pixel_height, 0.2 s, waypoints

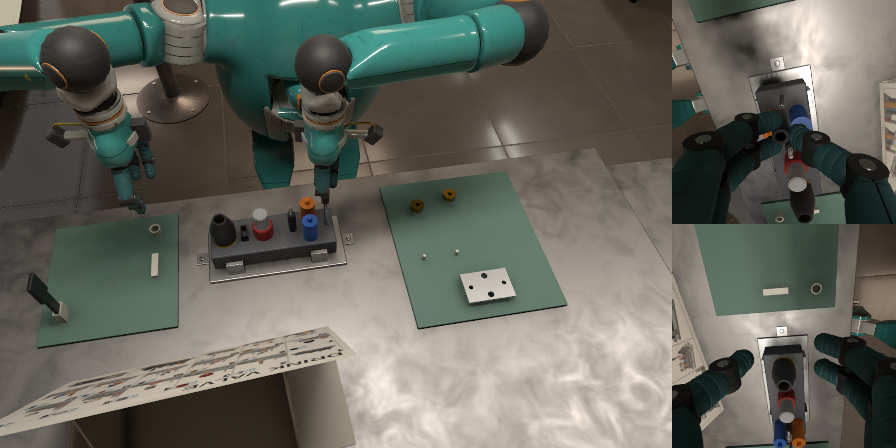R -292 615 493, 1 100 0, -14 0 99, 48, tips 0 -33 146, 12 32 146, -12 32 147. L -14 651 530, 0 100 0, -8 0 -100, 3, tips 0 11 146, 12 -9 147, -12 -8 147. Base. Camera 821, 1 82 57, 100 -1 0

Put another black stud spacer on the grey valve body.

R139187205500500500501t500500500i500499500m500500500 L324184169502500499497t500495498i500504498m500504499 B500500500
